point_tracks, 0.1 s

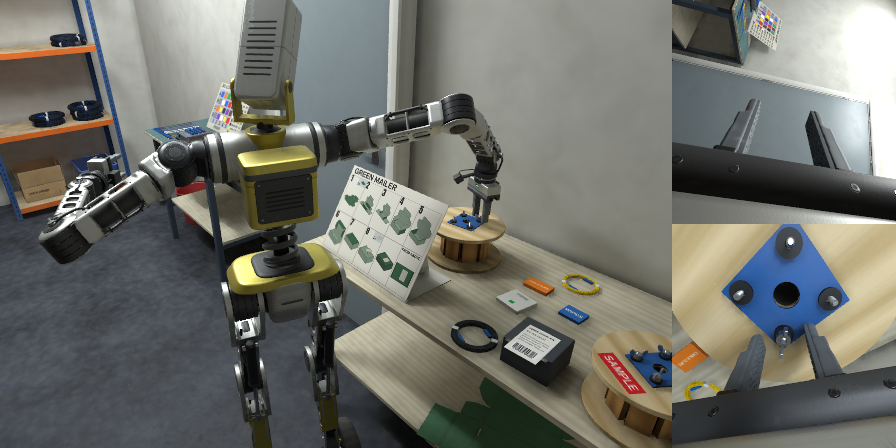R 461 -27 1513, 3 89 46, -28 -43 86, 43. L -673 -180 1466, 7 -45 89, -2 -89 -45, 50. Base. Camera 1620, -2 -89 -46
0: (483.7, 179.6, 1.458)
1: (484.7, 218.7, 1.486)
2: (474.0, 210.5, 1.539)
10: (97.9, 179.3, 1.359)
11: (115.2, 154.1, 1.450)
12: (120.4, 175.5, 1.481)
base: (0.000, 0.000, 0.000)

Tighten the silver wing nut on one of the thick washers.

0: (483.8, 179.6, 1.457)
1: (488.1, 217.6, 1.492)
2: (470.8, 211.5, 1.533)
10: (97.9, 179.4, 1.359)
11: (115.2, 154.2, 1.450)
12: (120.4, 175.5, 1.481)
